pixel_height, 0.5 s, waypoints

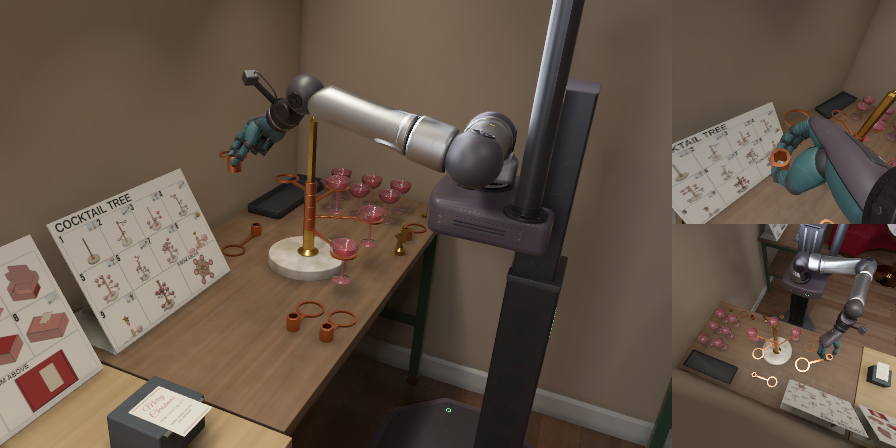R -195 397 1218, -56 82 -13, -20 1 98, 23, tips 15 28 124, 23 67 125, 6 66 125, -10 43 56, -22 42 51. Base. Camera 775, 2 41 91, 100 -6 0

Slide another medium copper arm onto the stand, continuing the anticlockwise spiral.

R266103476501429501485t503530489i499484495m499485494r500500500l500500500 B500500500
